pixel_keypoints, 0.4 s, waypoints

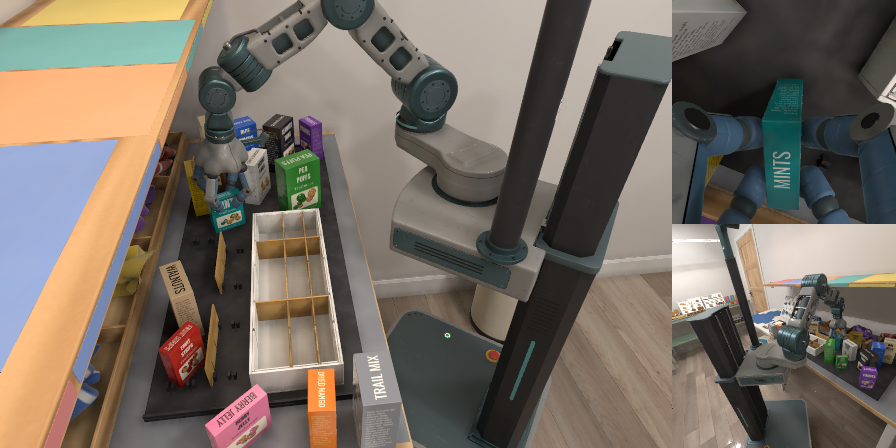R -252 -58 1075, -10 76 65, -24 61 -75, 35, tips 0 -27 156, 27 0 157, 0 27 157, -26 0 156. Base. Camera 704, -1 -79 -62

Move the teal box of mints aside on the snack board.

R385393500394447506381474494t500491501i510500500m500509500r490500500 B500500500
